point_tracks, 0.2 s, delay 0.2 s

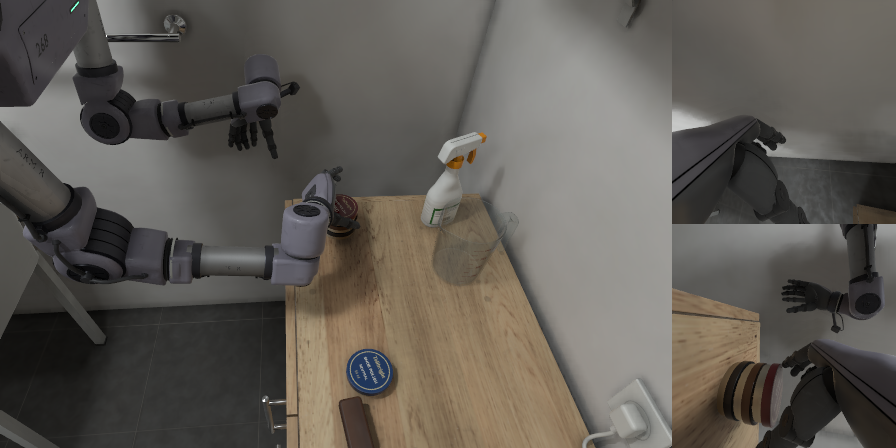R 10 -38 908, 63 9 77, -49 -72 49, 96, tips 15 -8 124, 26 105 125, 5 101 125, -16 101 122, -39 99 105. L -189 -192 1092, 11 83 54, 64 35 -68, 96, tips 15 12 123, 26 -105 124, 5 -106 125, -16 -106 122, -40 -102 103. Camera 712, 4 -68 -73
0: (300.8, 197.1, 0.815)
1: (354.1, 224.8, 0.880)
2: (326.7, 186.3, 0.936)
3: (0.015, -0.008, 0.124)
4: (0.026, 0.105, 0.125)
5: (0.005, 0.101, 0.125)
6: (-0.016, 0.101, 0.122)
7: (-0.039, 0.099, 0.105)
10: (250.3, 101.0, 1.027)
11: (273.1, 153.1, 1.052)
12: (249.2, 142.5, 1.131)
13: (0.015, 0.012, 0.123)
14: (0.026, -0.105, 0.124)
15: (0.005, -0.106, 0.125)
16: (-0.016, -0.106, 0.122)
17: (-0.040, -0.102, 0.103)

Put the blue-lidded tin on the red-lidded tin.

0: (303.4, 207.0, 0.753)
1: (358.8, 235.5, 0.821)
2: (329.7, 196.0, 0.874)
3: (0.015, -0.007, 0.124)
4: (0.025, 0.100, 0.125)
5: (0.005, 0.100, 0.125)
6: (-0.016, 0.100, 0.121)
7: (-0.039, 0.098, 0.105)
10: (250.3, 101.0, 1.027)
11: (273.2, 153.2, 1.052)
12: (249.2, 142.5, 1.131)
